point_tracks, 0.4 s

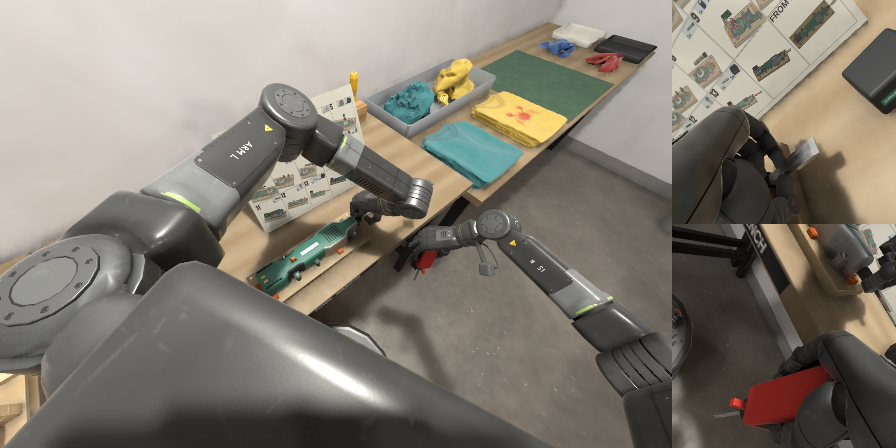R 269 100 691, 2 53 85, -97 -20 15, 34, tips 5 20 124, 22 66 126, 5 71 127, -13 60 122, -28 61 108. L 80 -18 696, -17 58 79, 64 68 -36, 0, tips 17 -35 106, 19 -55 107, 7 -45 62, -10 -43 56, -22 -42 50. Base. Head 26 57. Camera 611, 0 -54 -84
0: (437.9, 237.0, 0.590)
1: (432.8, 258.0, 0.687)
2: (414.6, 254.0, 0.695)
3: (0.005, 0.020, 0.124)
4: (0.022, 0.066, 0.126)
5: (0.005, 0.071, 0.127)
6: (-0.013, 0.060, 0.122)
7: (-0.028, 0.061, 0.108)
10: (373.1, 189.6, 0.601)
11: (363.3, 219.3, 0.693)
12: (358.8, 215.0, 0.700)
13: (0.017, -0.035, 0.106)
14: (0.019, -0.055, 0.107)
15: (0.007, -0.045, 0.062)
16: (-0.010, -0.043, 0.056)
17: (-0.022, -0.042, 0.050)
base: (0.000, 0.000, 0.000)
head: (0.450, 1.000)

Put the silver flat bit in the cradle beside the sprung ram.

0: (438.1, 236.8, 0.589)
1: (430.3, 257.3, 0.687)
2: (417.3, 254.4, 0.693)
3: (0.014, 0.061, 0.110)
4: (0.019, 0.045, 0.118)
5: (0.005, 0.056, 0.121)
6: (-0.012, 0.057, 0.121)
10: (372.2, 190.5, 0.600)
11: (362.6, 220.2, 0.691)
12: (358.0, 215.7, 0.699)
13: (0.018, -0.041, 0.104)
14: (0.020, -0.049, 0.105)
